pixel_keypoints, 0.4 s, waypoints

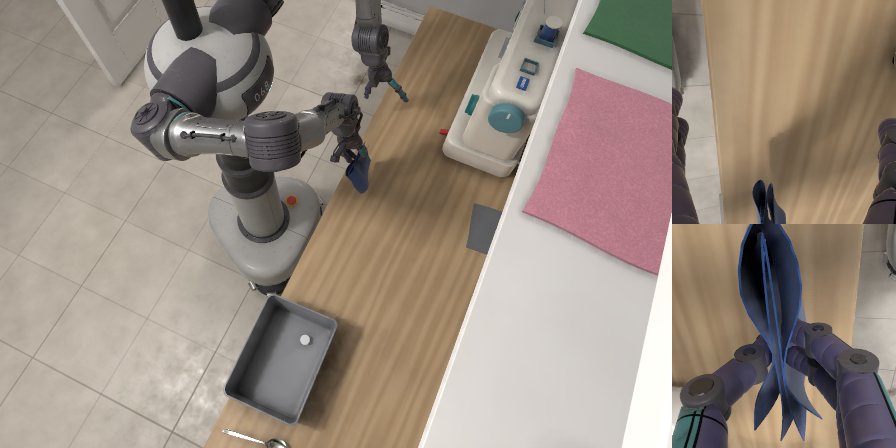R 46 -146 1083, 23 46 86, -88 -28 39, 0, tips 0 -7 98, 8 4 98, -8 5 98. L 120 -307 1140, 28 47 84, 87 25 -43, 83, tips 0 50 96, 8 -50 97, -8 -49 97. Camera 1845, 0 -37 -93

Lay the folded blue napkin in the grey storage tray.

R508352498521404500516402497t500517491i500488494m500487494 L538251500t500500500i500501500m500500500
